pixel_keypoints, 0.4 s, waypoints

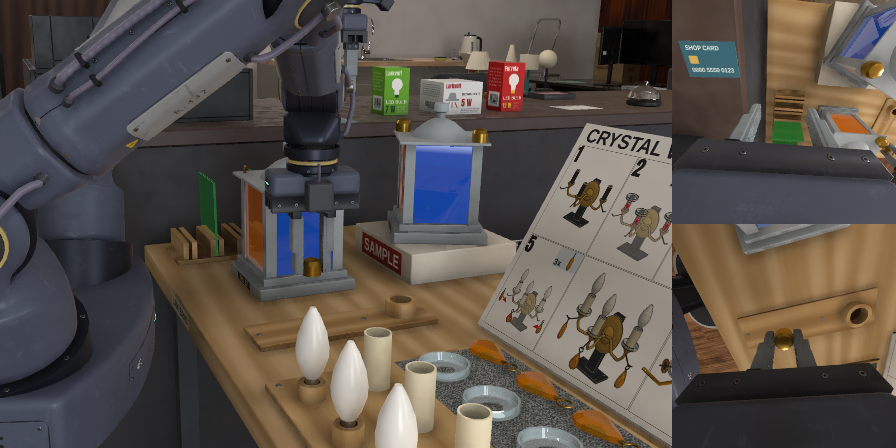R -32 50 952, -2 97 26, 96 -6 27, 24. L 9 -252 1337, -2 97 26, 40 24 -88, 60. Base. Camera 382, 2 -97 -26

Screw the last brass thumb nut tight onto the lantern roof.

R458316524452458512465449534 L506187500 B500500500
